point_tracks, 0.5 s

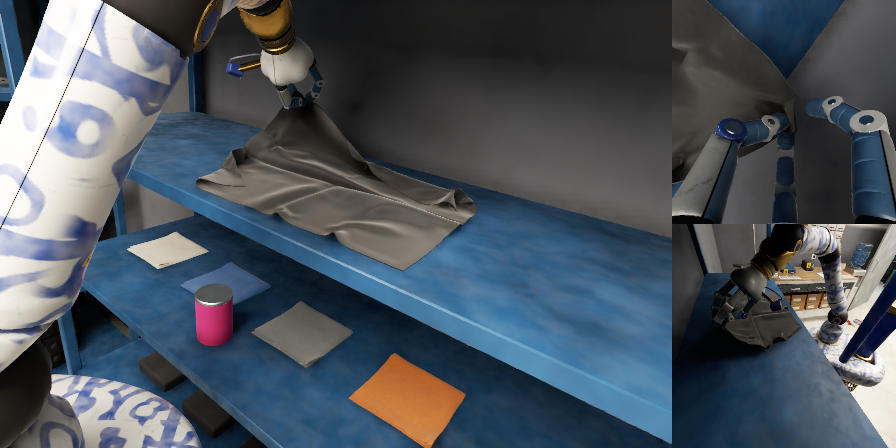R -66 -241 781, 17 34 92, 35 -90 26, 16, tips 0 -3 144, 28 16 146, -9 8 145. Camera 1424, 10 -92 -39
0: (283.0, 53.4, 0.670)
1: (297.7, 106.1, 0.776)
2: (304.6, 91.0, 0.786)
3: (0.000, -0.003, 0.144)
4: (0.028, 0.016, 0.146)
5: (-0.009, 0.008, 0.145)

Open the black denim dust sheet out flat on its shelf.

0: (296.0, 65.8, 0.709)
1: (310.1, 117.7, 0.808)
2: (309.0, 109.9, 0.819)
3: (0.000, 0.003, 0.140)
4: (0.029, 0.016, 0.146)
5: (0.002, -0.001, 0.138)
